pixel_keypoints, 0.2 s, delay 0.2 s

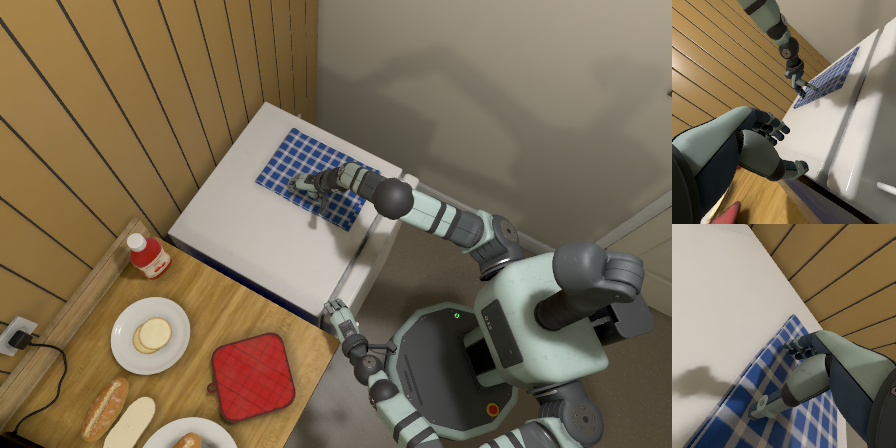R -92 -84 1535, -6 39 92, -88 -46 14, 81, tips 13 -11 103, 18 89 104, 3 90 105, -11 90 102. L 8 233 1331, -25 -6 97, 37 92 15, 44, tips 12 -11 105, 18 -68 105, 3 -68 105, -11 -68 102. Camera 1417, 5 -39 -92

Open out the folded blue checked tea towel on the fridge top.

R469434514t500500500i501499501 L515648500508649501497613500t500500500i500500500m500500500r500500500
